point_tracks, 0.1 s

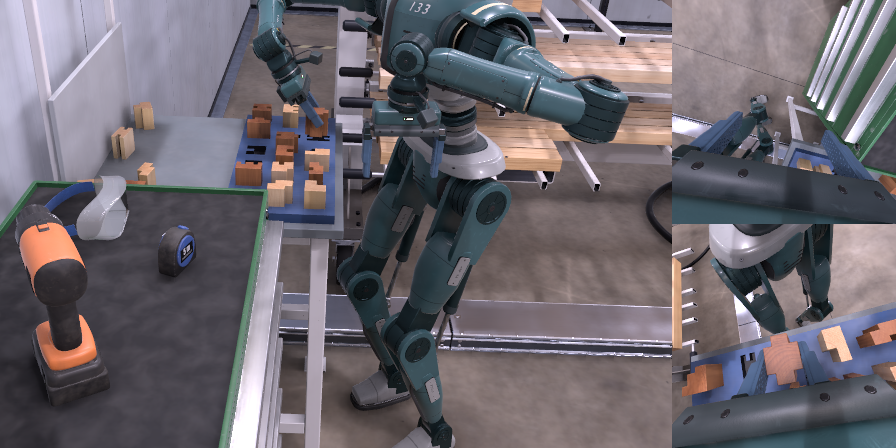R -43 -256 1786, 53 74 41, -5 51 -86, 39. L 114 -97 1310, -5 85 52, -100 0 -9, 110. Base. Camera 825, 4 -85 -52
0: (289.5, 75.9, 1.737)
1: (318.1, 112.2, 1.812)
2: (316.3, 121.7, 1.761)
10: (405.8, 104.8, 1.247)
11: (362.9, 168.2, 1.304)
12: (435.5, 168.5, 1.315)
base: (0.000, 0.000, 0.000)

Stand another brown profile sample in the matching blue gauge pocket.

0: (291.3, 83.8, 1.746)
1: (319.3, 119.3, 1.821)
2: (318.5, 128.4, 1.774)
10: (405.6, 104.8, 1.247)
11: (362.7, 168.2, 1.304)
12: (435.3, 168.5, 1.316)
